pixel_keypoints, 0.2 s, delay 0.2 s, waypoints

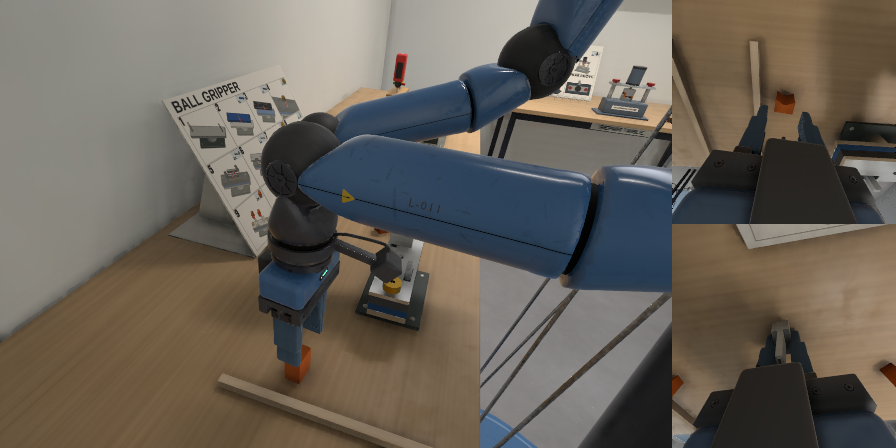R -37 64 672, -6 85 52, 27 -49 83, 20. L -42 136 453, -6 85 53, 41 -46 79, 45. Base. Camera 426, 6 -85 -52

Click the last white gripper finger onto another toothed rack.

R482456492477550507481540482 L466548500478638504450698496 B500500500
